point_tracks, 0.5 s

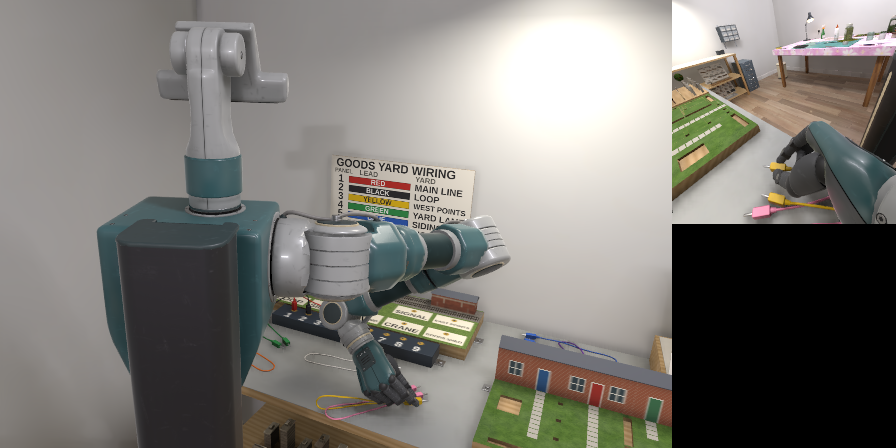R 150 346 1027, 69 70 20, -3 30 -95, 0, tips 15 35 124, 18 57 126, 7 44 64, -10 41 57, -22 41 52. Camera 675, 2 -95 -30
0: (370.1, 357.9, 1.003)
1: (410.3, 394.0, 1.036)
2: (411.3, 400.3, 1.017)
3: (0.015, 0.035, 0.124)
4: (0.018, 0.057, 0.126)
5: (0.007, 0.044, 0.064)
6: (-0.010, 0.041, 0.057)
7: (-0.022, 0.041, 0.052)

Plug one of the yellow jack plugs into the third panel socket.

0: (359.1, 287.2, 1.034)
1: (398.1, 333.7, 1.030)
2: (394.2, 338.2, 1.013)
3: (0.018, 0.059, 0.115)
4: (0.021, 0.032, 0.115)
5: (0.007, 0.045, 0.063)
6: (-0.010, 0.043, 0.056)
7: (-0.022, 0.042, 0.051)
